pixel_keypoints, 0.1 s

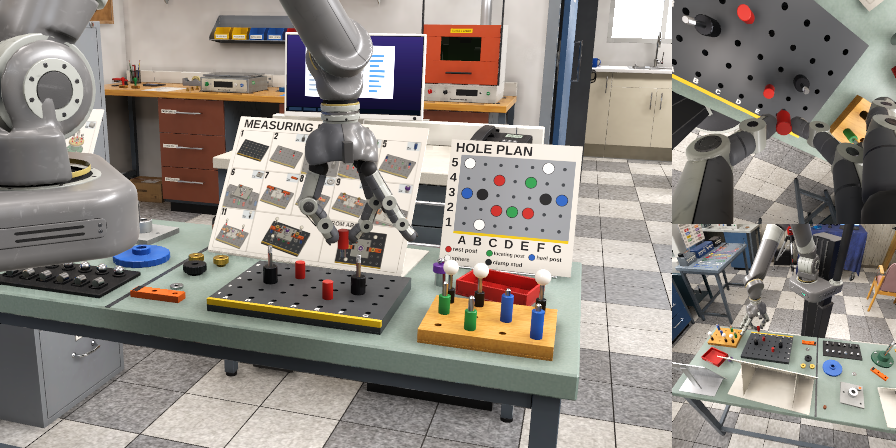R 12 10 1187, 3 96 27, 99 -7 16, 12, tips 0 -19 175, 30 103 173, 0 16 177, -30 102 174. Base. Camera 440, 1 -97 -26

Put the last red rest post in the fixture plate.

R468400517465510516477507518t500513495i500505496m500479491r500506496 B500500500
